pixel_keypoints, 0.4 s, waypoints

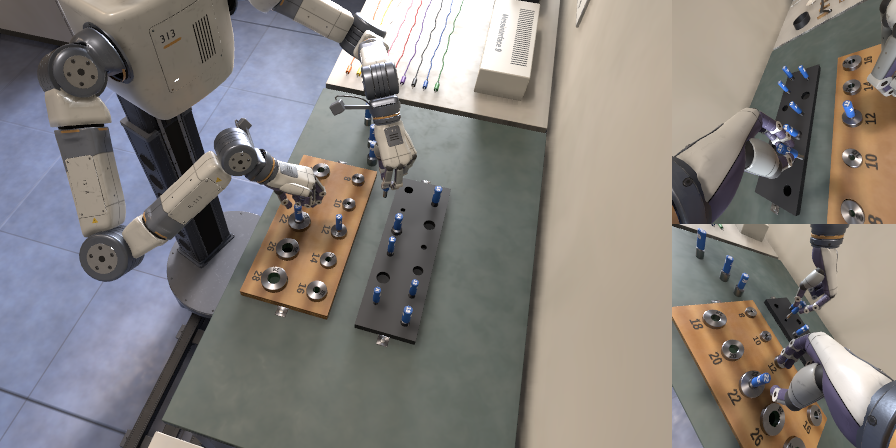R -80 -50 1128, 5 60 80, 98 -18 8, 36, tips 15 22 124, 23 72 125, 6 72 125, -10 40 64, -21 39 58. L 114 -99 1151, 1 59 81, -33 -76 56, 7, tips 14 -36 124, 24 -56 125, 6 -58 125, -10 -41 57, -22 -41 52. Camera 1009, 0 -58 -82

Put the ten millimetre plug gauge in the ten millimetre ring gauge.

R485436438474493445503491442t500499500i500501500m500500500r500500501l500500501 L516377511514429508516439511t502488497i498507498m500506497r500499499l500500500
